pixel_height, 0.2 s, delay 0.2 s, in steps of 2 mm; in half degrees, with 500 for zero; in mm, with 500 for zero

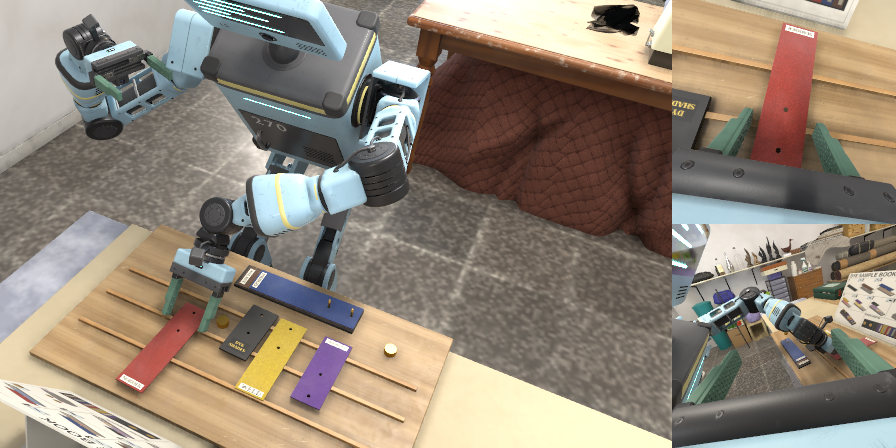R -341 643 1107, 74 7 -67, -67 4 -74, 110. L -211 935 747, -29 75 -59, -90 0 44, 74. Camera 1723, 6 67 74, 100 -8 0

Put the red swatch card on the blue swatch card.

R142082540500500500500 L185317393500500500460
